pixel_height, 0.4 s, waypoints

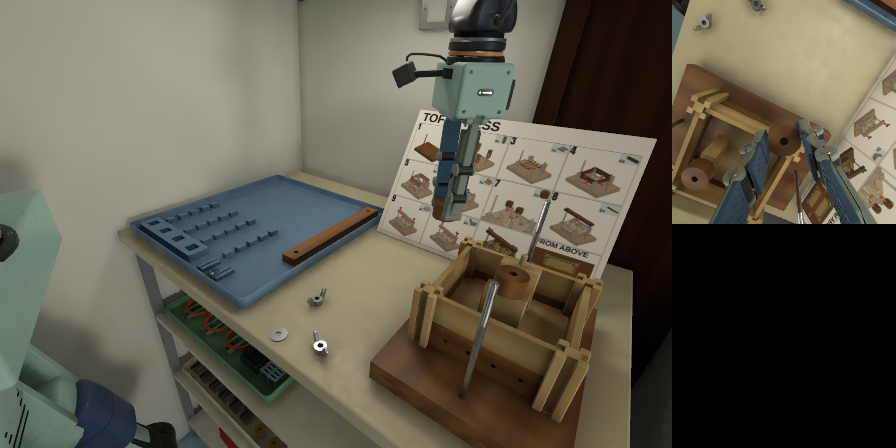R 167 190 450, 0 100 0, -5 0 100, 35. Base. Camera 382, 1 46 89, 100 -2 0

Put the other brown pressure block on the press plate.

R518214197500496500487 B500500500
